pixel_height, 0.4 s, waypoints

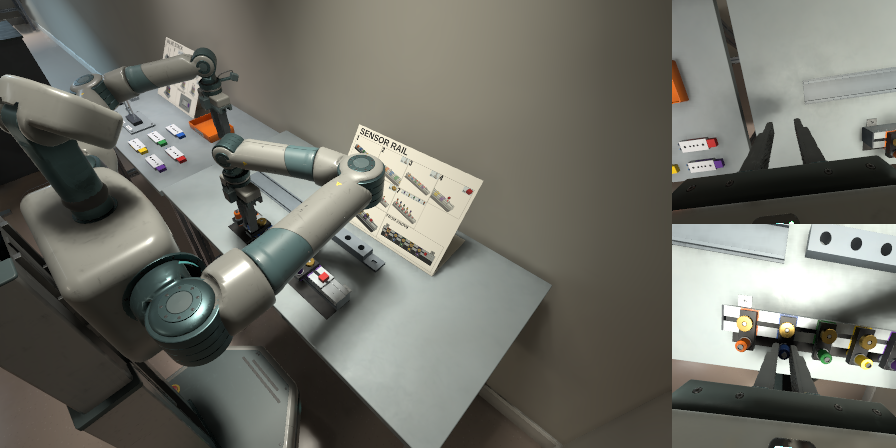R -266 730 718, 0 100 0, 70 0 -71, 20. L -411 656 1094, 0 100 0, 70 0 -71, 38. Base. Camera 814, -1 71 70, 100 1 0

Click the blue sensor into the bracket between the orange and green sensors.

R250227071500500499480 L224136158501501500500 B500500500
